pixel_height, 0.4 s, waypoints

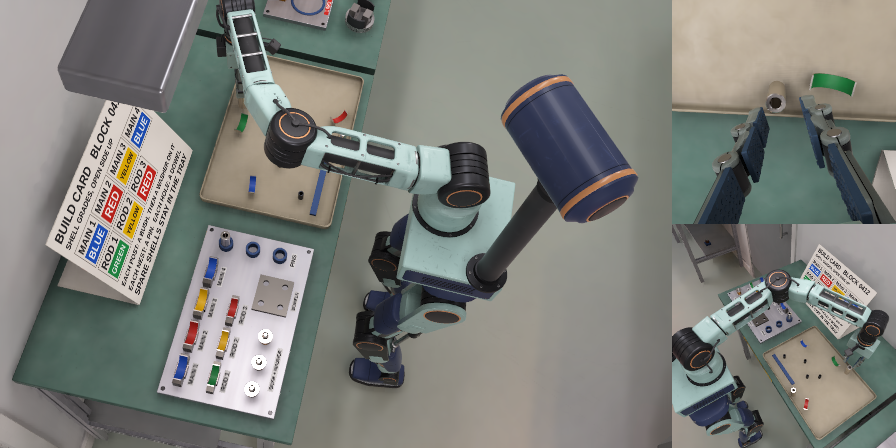R -85 1530 1083, 1 100 -1, 12 -1 -99, 34. Base. Camera 1641, 9 90 42, 100 -10 0

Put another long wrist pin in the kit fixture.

R241083098501500501500 B500500500
